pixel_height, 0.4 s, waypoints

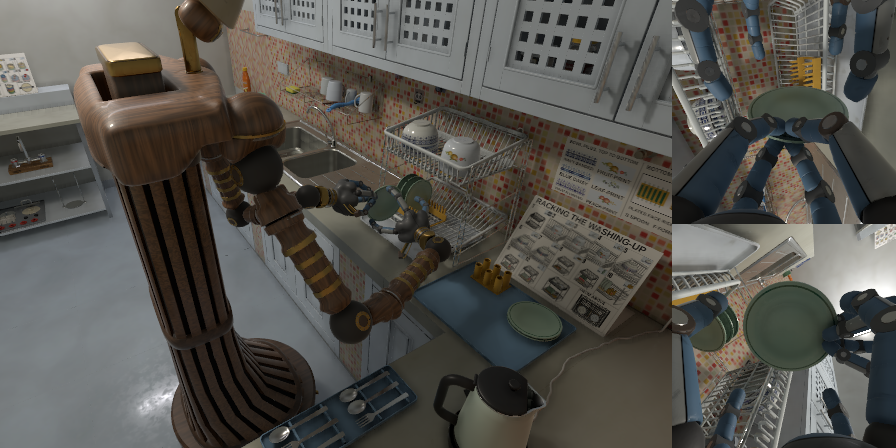R 218 780 1299, -35 5 93, -29 -96 -5, 172, tips 0 -97 179, 97 0 179, 1 95 179, -95 -1 179. L 128 744 1337, 80 30 52, 14 75 -65, 6, tips 0 15 177, 12 2 179, -1 -11 179, -11 0 179. Base. Camera 980, 0 54 84, 100 0 0

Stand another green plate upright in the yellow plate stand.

R416221203470509510508t500497500i504500500m500504500r496501500 L374197237503506506494t500493496i485495491m502518489r518499489 B500500500
